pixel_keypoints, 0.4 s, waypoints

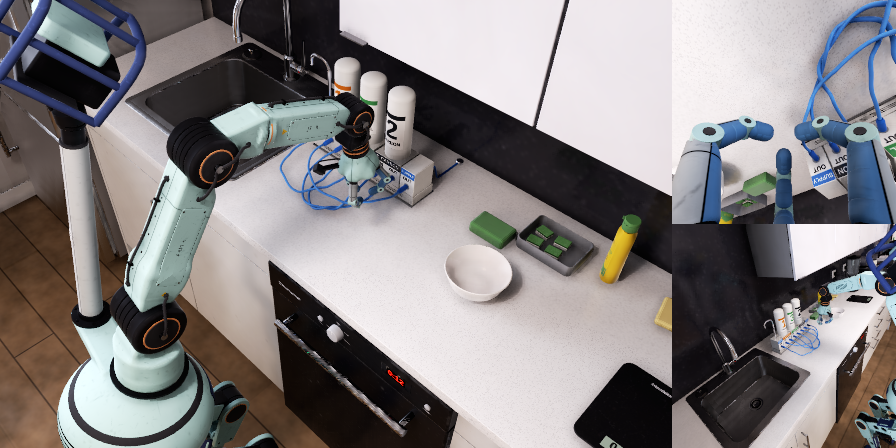R 64 -67 1566, 13 64 76, 35 -75 57, 27, tips 0 -21 133, 19 10 133, -19 11 133. Base. Camera 2080, 0 -71 -71

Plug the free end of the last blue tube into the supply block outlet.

R516403494517471493524446496t500494500i505503500m495503500 B500500500
